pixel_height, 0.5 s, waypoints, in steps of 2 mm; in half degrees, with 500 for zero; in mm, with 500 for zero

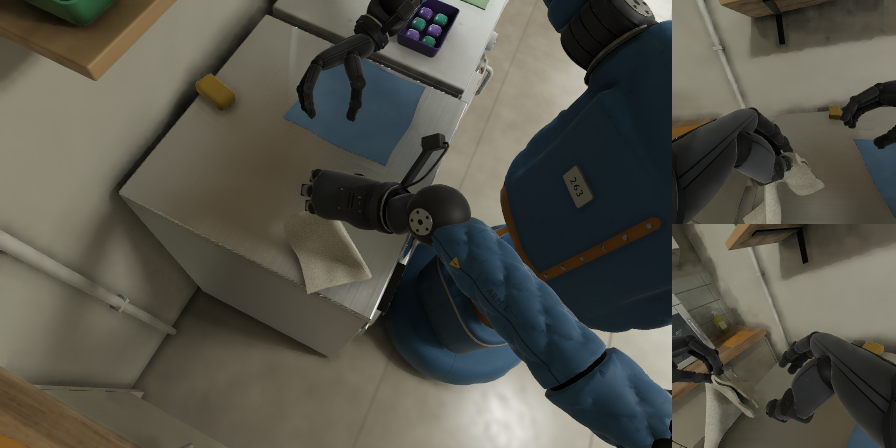R 46 574 462, -2 57 -82, -100 0 2, 52, tips 17 13 124, 27 81 125, 6 81 125, -16 81 121. L 46 564 305, -4 88 48, 99 8 -7, 0, tips 17 -42 121, 24 -58 124, 6 -57 124, -13 -53 121. Camera 1618, 9 92 39, 100 -9 0

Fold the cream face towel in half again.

R331110522500500500499t500500500i500500500m500500500r500500500 L331186527500500500501t504476488i498518492m500509496r500500500
